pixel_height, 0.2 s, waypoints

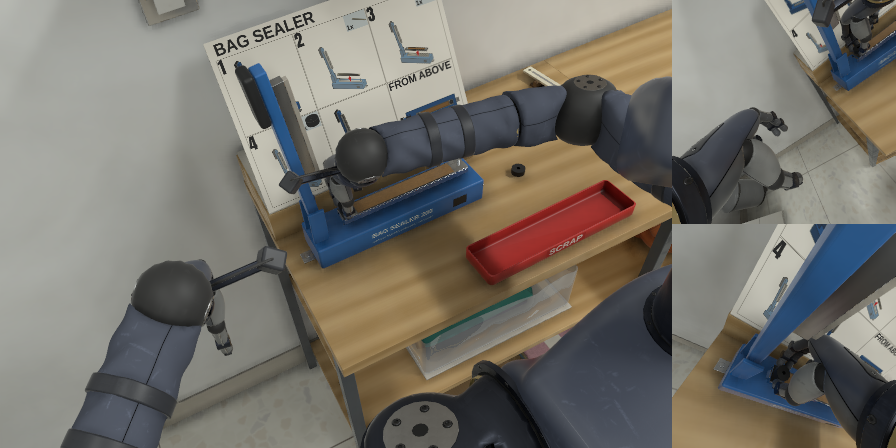R -75 720 681, 0 100 0, -30 0 96, 21, tips 15 30 124, 23 65 125, 6 66 125, -10 40 65, -21 39 58. L -236 626 409, 0 100 0, 41 0 -91, 70, tips 15 -4 125, 24 -89 126, 6 -89 125, -10 -40 66, -22 -39 60. Base. Camera 810, -9 74 66, 99 12 0

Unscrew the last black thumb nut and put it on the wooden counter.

R344204091500449500484t501508499i500496499m500496498r500500497l501500497 L215319184500500500501t500500500i500500500m500500500r500500501l501500500 B500500500
